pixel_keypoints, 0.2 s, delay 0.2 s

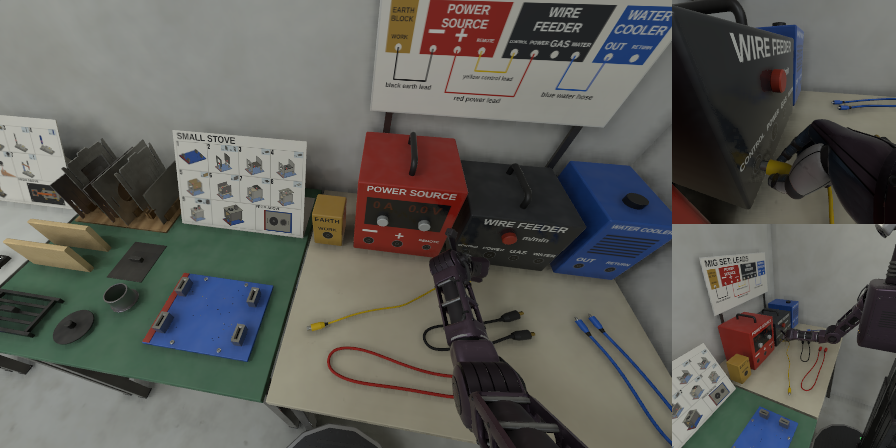R 370 102 774, 14 2 99, 98 17 -14, 6, tips 13 25 105, 13 51 106, 6 37 55, -9 35 49, -18 34 45. Base. Head 7 48. Camera 701, 0 -66 -75

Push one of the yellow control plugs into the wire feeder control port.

R645555509626547507632549508t501508498i501491497m500500500r500500500l500500500 B500500500
